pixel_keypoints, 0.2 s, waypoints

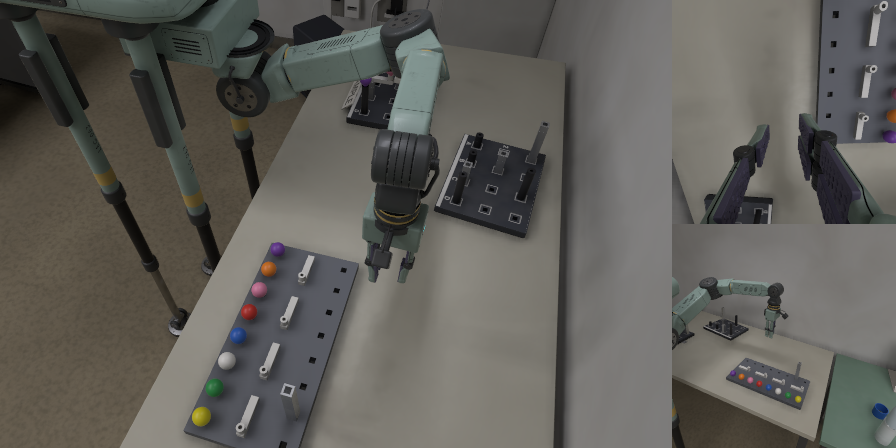R 87 73 826, 2 62 78, -95 -24 22, 32. Base. Camera 876, -1 -63 -78

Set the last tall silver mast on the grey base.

R534530467547605470516592470 B500500500
